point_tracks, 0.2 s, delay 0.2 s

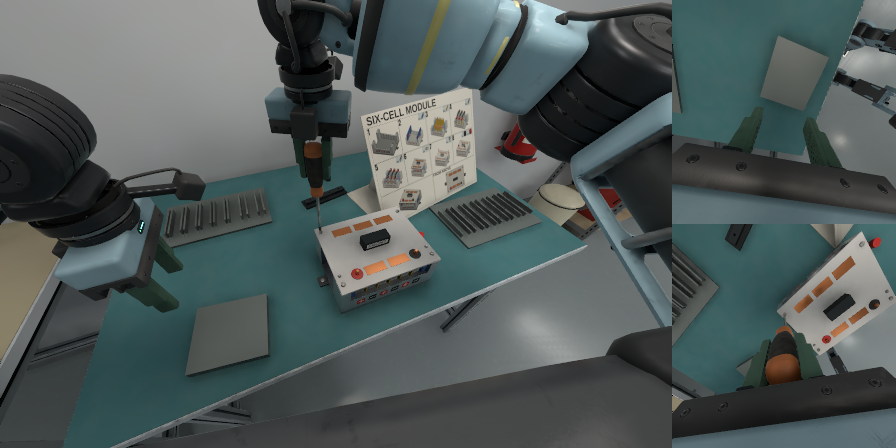R -36 -93 390, 1 67 74, 99 11 -11, 29. L -232 82 312, 0 69 73, 35 68 -64, 52. Base. Head -9 47. Camera 477, 0 -68 -73
0: (308.0, 93.3, 0.301)
1: (300.9, 168.1, 0.393)
2: (328.4, 170.5, 0.387)
10: (104.1, 222.9, 0.225)
11: (164.8, 305.9, 0.289)
12: (171.4, 261.7, 0.336)
base: (0.000, 0.000, 0.000)
head: (-0.151, 0.821)

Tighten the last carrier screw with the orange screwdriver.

0: (307.2, 93.1, 0.301)
1: (308.5, 171.4, 0.385)
2: (318.1, 167.5, 0.393)
10: (104.0, 223.2, 0.226)
11: (164.7, 306.2, 0.289)
12: (171.4, 261.9, 0.336)
